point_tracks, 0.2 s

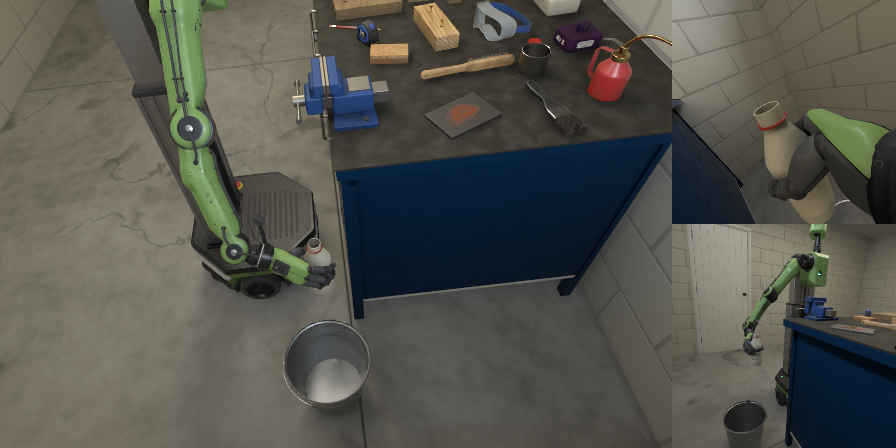R -27 92 1119, 74 -7 67, 57 59 -57, 46, tips 15 13 123, 21 72 124, 4 77 125, -13 80 122. Camera 1644, -8 -62 -78
0: (284.9, 266.3, 1.039)
1: (316.8, 251.6, 1.138)
2: (331.5, 268.3, 1.100)
3: (0.015, 0.013, 0.123)
4: (0.021, 0.072, 0.124)
5: (0.004, 0.077, 0.125)
6: (-0.013, 0.080, 0.122)

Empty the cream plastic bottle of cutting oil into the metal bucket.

0: (286.2, 271.3, 1.051)
1: (319.1, 257.9, 1.146)
2: (330.4, 270.5, 1.117)
3: (0.016, 0.047, 0.116)
4: (0.020, 0.053, 0.120)
5: (0.004, 0.065, 0.122)
6: (-0.012, 0.073, 0.121)
